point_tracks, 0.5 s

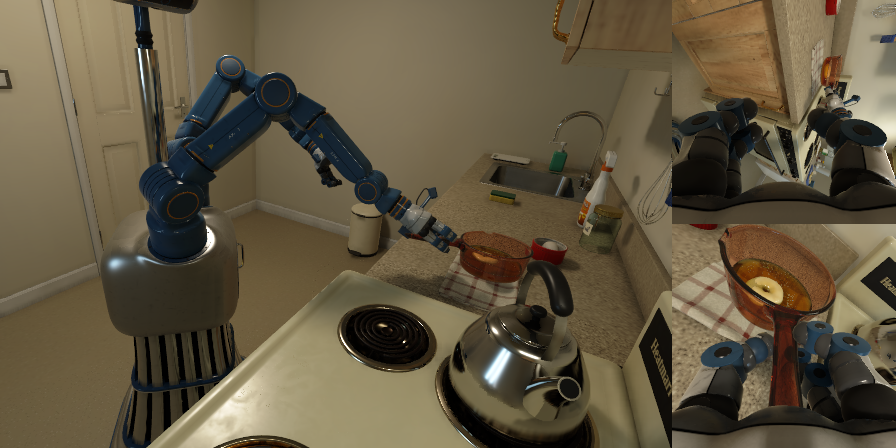R 261 39 889, 80 60 -6, -9 2 -100, 9, tips 0 -19 115, 15 17 116, -15 8 119. L 10 -170 1252, 62 73 -29, 45 -63 -63, 45, tips 0 34 116, 15 -34 117, -15 -34 117. Camera 471, 8 -91 -40
0: (402.7, 209.7, 0.897)
1: (441.6, 238.9, 0.904)
2: (444.1, 239.6, 0.875)
3: (0.000, -0.019, 0.115)
4: (0.015, 0.017, 0.116)
5: (-0.015, 0.008, 0.119)
10: (316.9, 149.5, 1.287)
11: (342.4, 166.3, 1.231)
12: (333.7, 180.0, 1.273)
13: (0.000, 0.034, 0.116)
14: (0.015, -0.034, 0.117)
15: (-0.015, -0.034, 0.117)

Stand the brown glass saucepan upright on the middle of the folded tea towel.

0: (407.4, 211.8, 0.898)
1: (447.5, 239.4, 0.903)
2: (449.5, 239.9, 0.883)
3: (-0.001, -0.003, 0.104)
4: (0.015, 0.004, 0.105)
5: (-0.012, 0.006, 0.118)
10: (316.6, 149.4, 1.287)
11: (342.2, 166.2, 1.231)
12: (333.5, 179.9, 1.273)
14: (0.015, -0.034, 0.118)
15: (-0.015, -0.034, 0.118)
